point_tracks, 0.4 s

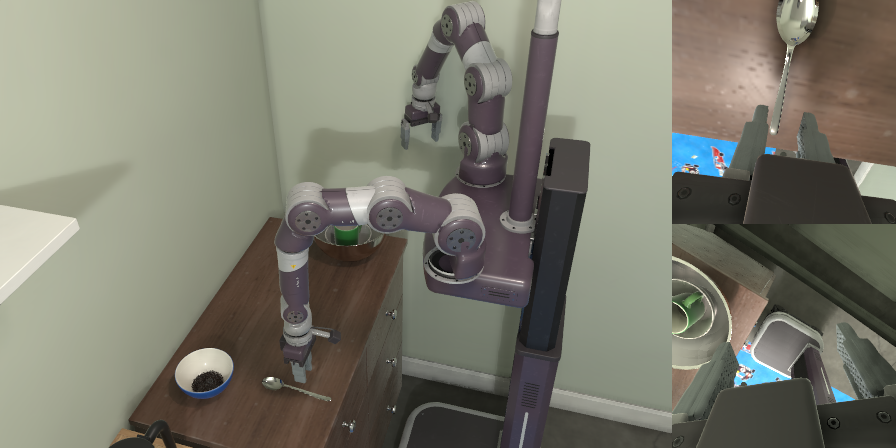R 257 -256 2026, 1 76 65, 92 -27 29, 94. L -82 367 1647, 5 80 59, 31 -58 75, 30. Camera 1349, -5 -80 -59
0: (421.9, 105.0, 1.948)
1: (402.6, 143.6, 2.009)
2: (435.3, 134.9, 2.043)
10: (297.9, 336.8, 1.576)
11: (305.6, 363.1, 1.666)
12: (298.6, 378.2, 1.628)

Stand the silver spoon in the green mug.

0: (422.0, 105.0, 1.948)
1: (402.7, 143.6, 2.009)
2: (435.4, 134.9, 2.043)
10: (299.1, 341.8, 1.584)
11: (306.6, 367.9, 1.674)
12: (299.8, 383.0, 1.636)
